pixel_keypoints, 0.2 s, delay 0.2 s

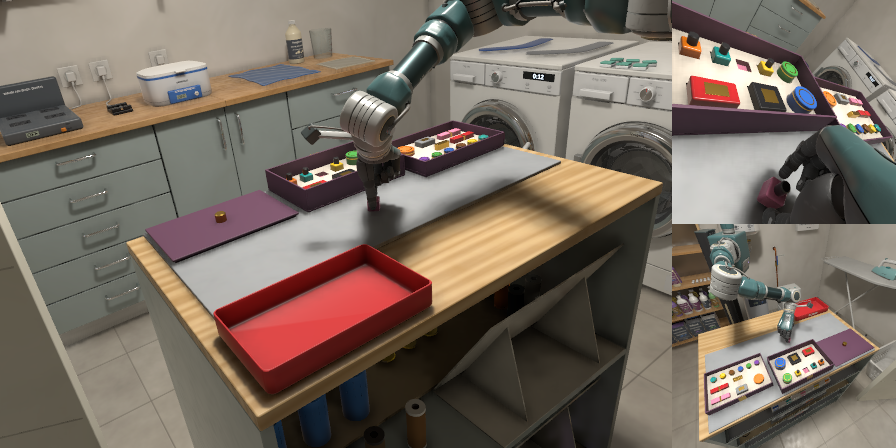R 73 -54 1004, 11 85 51, 13 -52 84, 20, tips 15 23 124, 15 71 126, 7 43 74, -10 41 66, -21 39 59. Base. Camera 449, -10 -89 -45

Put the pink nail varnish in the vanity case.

R532376503535470501538453506t501500501i500500500m500500500r500500499l500500500 B500500500
